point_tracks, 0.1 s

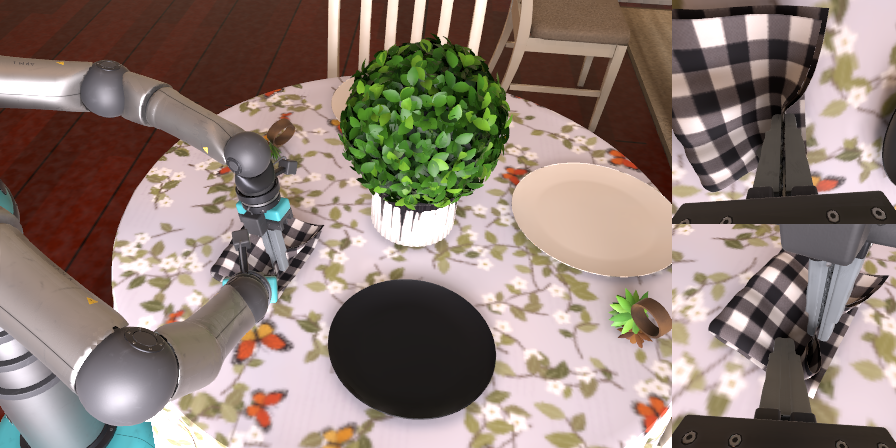R -136 94 1059, -4 -6 100, 100 -4 4, 0. L -99 67 1072, 15 76 64, 89 18 -42, 2. Camera 821, 0 -72 -69
0: (249.8, 288.4, 0.939)
1: (251.0, 277.4, 1.059)
2: (262.5, 277.0, 1.060)
10: (263.1, 208.4, 0.996)
11: (284.1, 262.5, 1.067)
12: (273.4, 260.0, 1.077)

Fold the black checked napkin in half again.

0: (250.0, 289.0, 0.940)
1: (251.2, 278.1, 1.059)
2: (262.8, 277.7, 1.060)
10: (264.1, 206.1, 0.991)
11: (294.9, 263.0, 1.055)
12: (264.8, 255.8, 1.081)
